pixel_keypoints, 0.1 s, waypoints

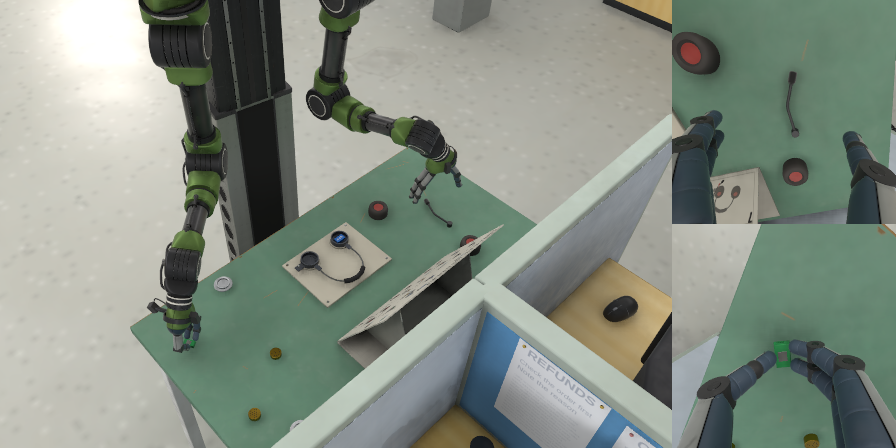R -371 292 1645, 1 65 76, 24 -74 63, 14, tips 0 -17 145, 12 14 146, -12 14 146. L 294 -100 1910, 0 67 74, 92 -28 26, 126, tips 0 75 145, 12 -74 147, -12 -74 147. Base. Camera 2307, 0 -67 -74

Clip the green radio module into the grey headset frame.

R383580521388625522390615517t500503499i500499500m500499500 L604402500621438500577458500
